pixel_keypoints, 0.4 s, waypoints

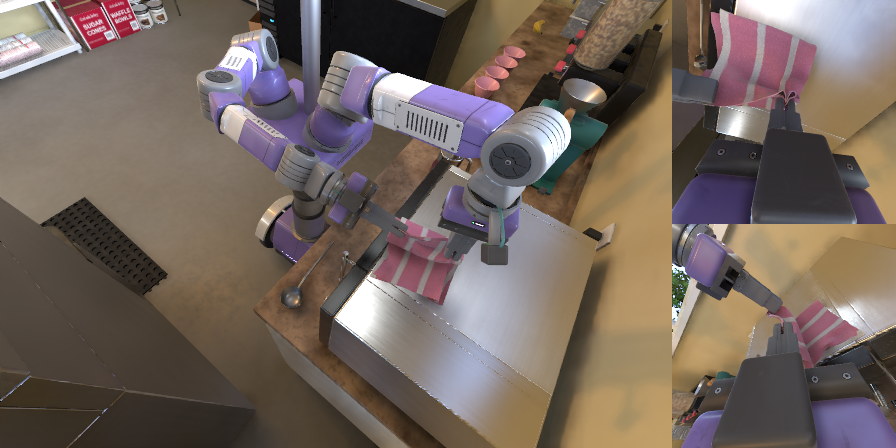R 115 9 545, 84 52 -13, -51 85 12, 2. L 203 44 516, -3 58 81, 92 32 -20, 4. Camera 825, 6 -54 -84

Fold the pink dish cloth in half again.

R501472500557521497552532504 L633501503617559508601551512
